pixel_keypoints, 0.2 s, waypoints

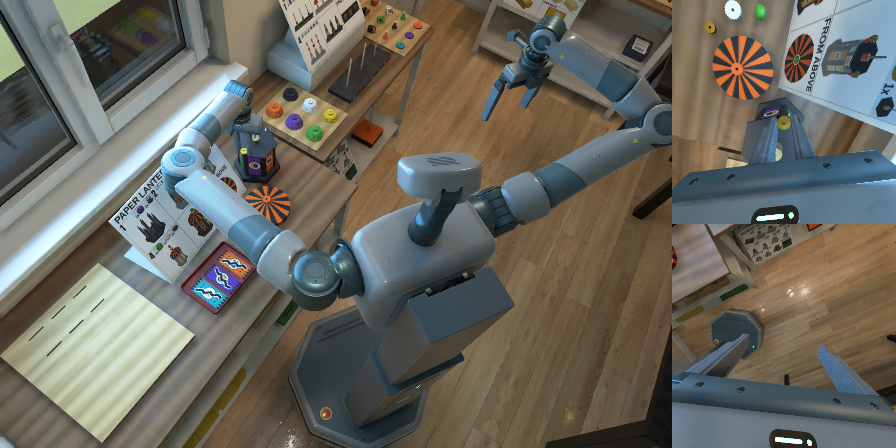R 487 -331 1411, -9 49 86, 90 -32 28, 128. L -307 -246 1639, -9 49 87, -99 -16 -2, 24. Base. Camera 1490, 9 -49 -87

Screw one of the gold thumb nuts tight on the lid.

R685281500646337500687318500 L405353500404388501411389500 B500500500
